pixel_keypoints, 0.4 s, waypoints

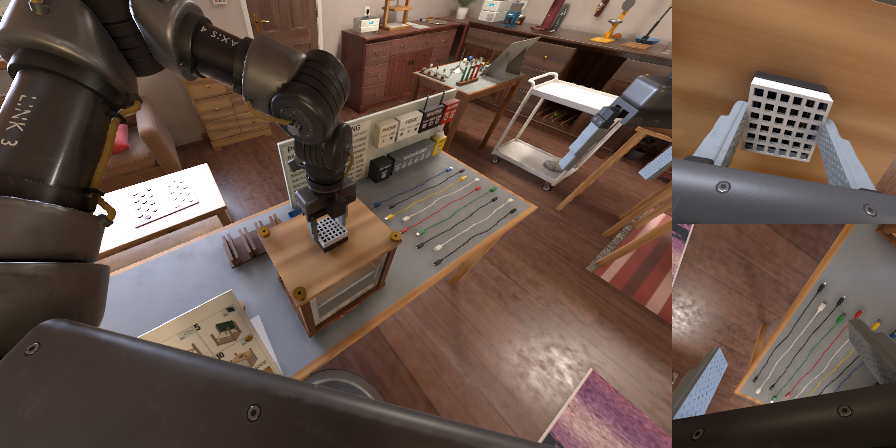R 449 -96 367, 0 64 77, -98 -16 13, 110. L -17 8 512, 1 65 76, 84 -42 35, 62. Base. Head 12 50. Camera 1453, 0 -64 -77

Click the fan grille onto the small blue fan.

R857290504816419503726405502 L489443506508491508473518498 B500500500
